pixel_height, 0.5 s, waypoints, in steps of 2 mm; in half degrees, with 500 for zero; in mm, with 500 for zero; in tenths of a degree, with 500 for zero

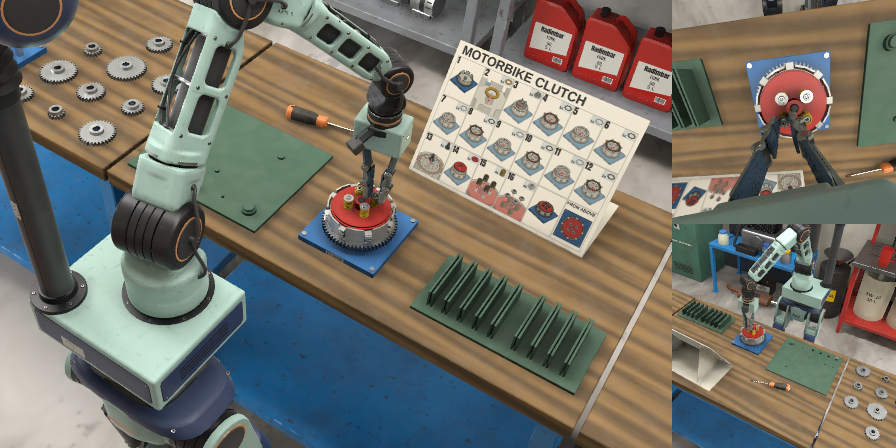R 130 1114 1163, 0 100 0, -90 0 43, 19. Base. Camera 2113, 3 72 69, 100 -5 0

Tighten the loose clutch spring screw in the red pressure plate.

R375189500500529499481 B500500500
